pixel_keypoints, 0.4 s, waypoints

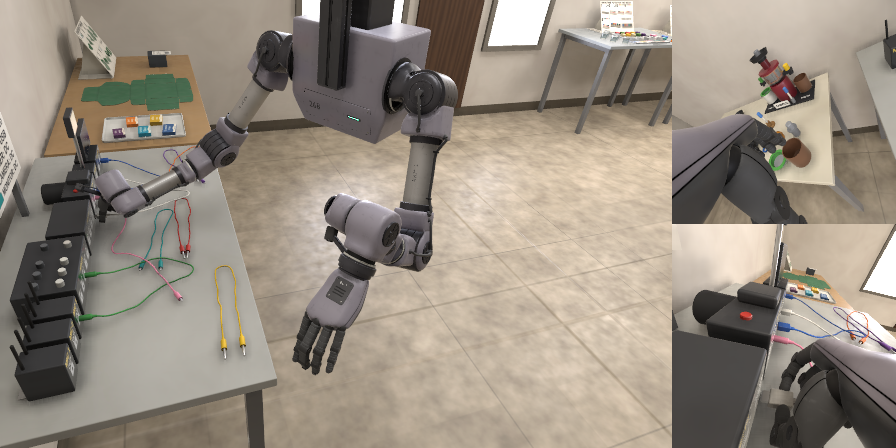R -736 -21 1466, -43 77 46, -12 -56 82, 6, tips 15 31 108, 22 59 109, 5 46 62, -12 44 55, -28 40 51. L -22 203 819, -6 82 57, 60 -43 68, 96, tips 15 12 123, 26 -106 124, 5 -106 125, -16 -106 122, -40 -102 103. Base. Camera 897, 6 -82 -57

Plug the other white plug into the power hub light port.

R276443501267491503269487498t501508497i499492495m500500500r500500500l500500500 Lt500500500i500500500m500500500l500500500 B500500500
